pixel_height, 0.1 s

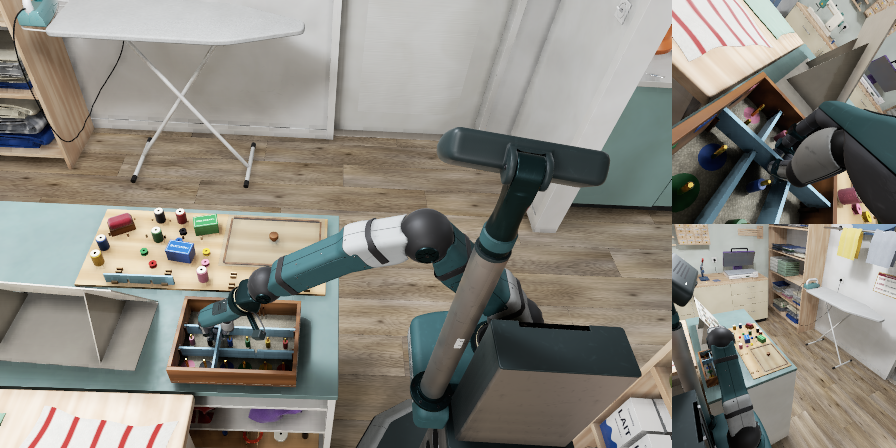R -218 1077 626, -3 100 6, -100 -3 -1, 0, tips 16 39 124, 22 53 125, 5 54 125. Base. Camera 1133, 4 73 68, 100 -6 0

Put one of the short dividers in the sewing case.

R218335053t501517494i498488495m500493497 B500500500
